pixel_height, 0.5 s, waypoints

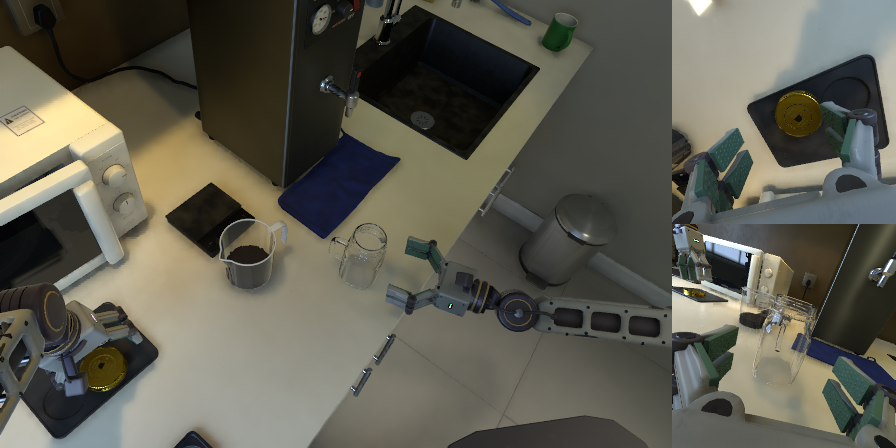R 231 803 481, -91 13 39, 40 -1 92, 110. L -275 801 284, 10 98 19, -73 20 -66, 94. Camera 876, 11 81 58, 99 -13 0

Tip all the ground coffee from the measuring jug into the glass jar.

R415265096500500500500 L147299127543544490495
